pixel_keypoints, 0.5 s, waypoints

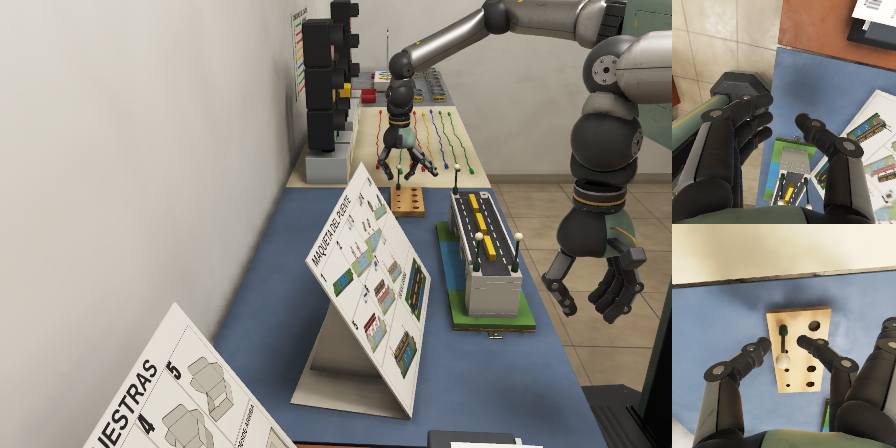R 184 -144 1628, 3 90 43, 100 0 -9, 29, tips 0 -24 145, 23 102 129, 0 23 147, -23 103 129. L 342 108 761, 9 90 43, -100 10 2, 25, tips 0 22 145, 23 -21 147, 0 -21 147, -23 -21 147. Base. Camera 636, -3 -90 -43

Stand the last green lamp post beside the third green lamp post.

R562365500555425500568425501t500506500i500500500m500494500r500500500 L757499500729619500766615500t500501500i500500501m500500500r500500500 B500500500
